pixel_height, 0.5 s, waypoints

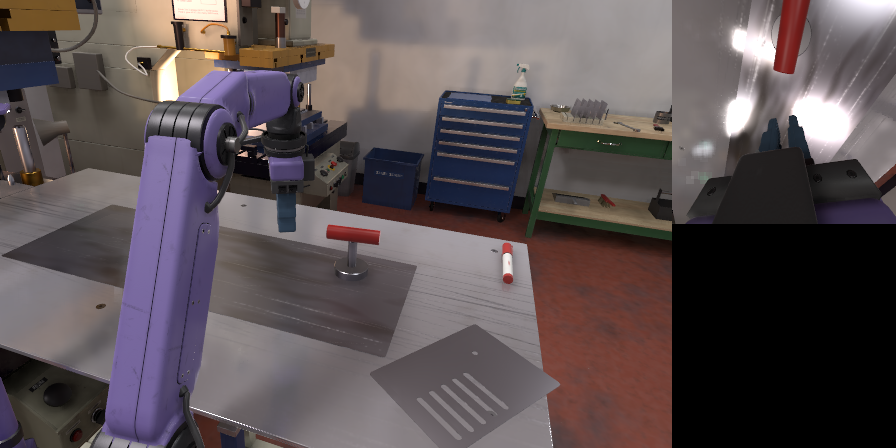R -71 316 676, 1 100 5, 18 5 -98, 15. Camera 408, 2 42 91, 100 -4 0

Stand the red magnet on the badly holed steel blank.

R346210121510539502544
